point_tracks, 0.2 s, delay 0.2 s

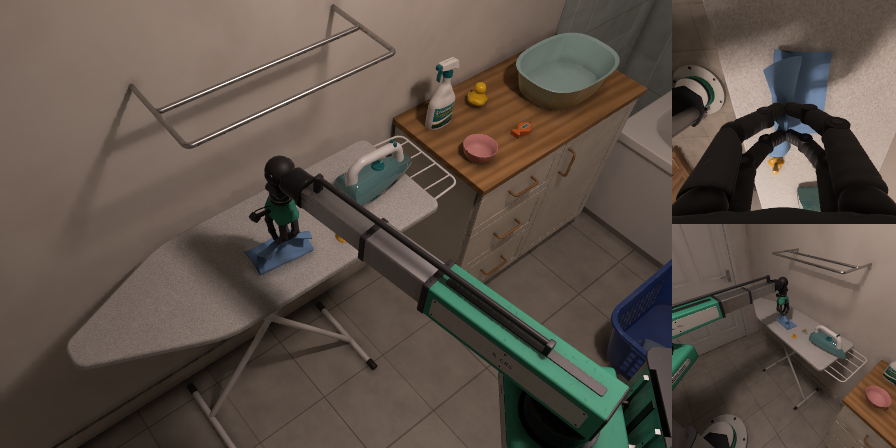R -144 31 1716, -3 65 76, -58 -63 51, 0, tips 18 -6 147, 18 8 146, -18 7 147, -18 -4 147. Camera 1487, 3 -64 -76
0: (280.3, 204.7, 1.624)
1: (283.7, 236.8, 1.710)
2: (279.8, 232.0, 1.721)
3: (0.018, -0.006, 0.147)
4: (0.018, 0.008, 0.146)
5: (-0.018, 0.007, 0.147)
6: (-0.018, -0.004, 0.147)

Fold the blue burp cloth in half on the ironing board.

0: (279.6, 203.7, 1.626)
1: (283.0, 235.7, 1.713)
2: (279.0, 230.9, 1.723)
3: (0.018, 0.028, 0.123)
4: (0.018, -0.037, 0.111)
5: (-0.018, -0.037, 0.111)
6: (-0.018, 0.039, 0.110)
